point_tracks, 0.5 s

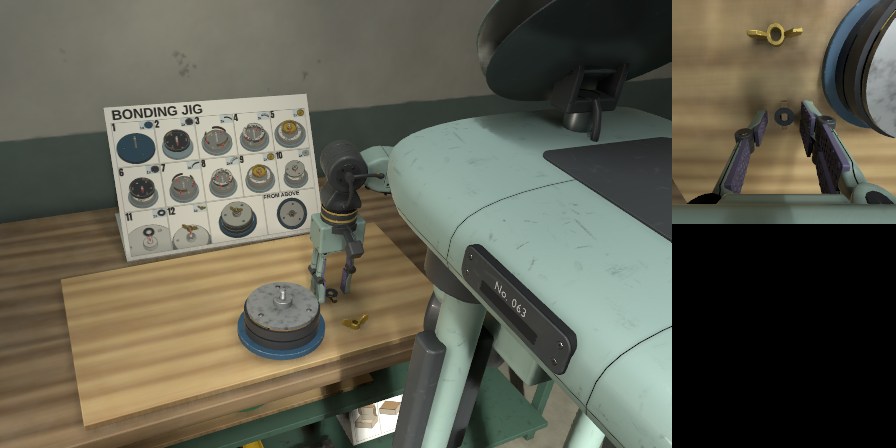R -7 114 1133, -8 85 52, -92 14 -37, 42. Base. Camera 726, 8 -85 -52
0: (336.3, 229.8, 1.071)
1: (346.3, 281.7, 1.145)
2: (315.5, 287.6, 1.122)
base: (0.000, 0.000, 0.000)

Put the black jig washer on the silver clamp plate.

0: (336.0, 232.5, 1.074)
1: (344.0, 284.4, 1.146)
2: (317.2, 289.6, 1.126)
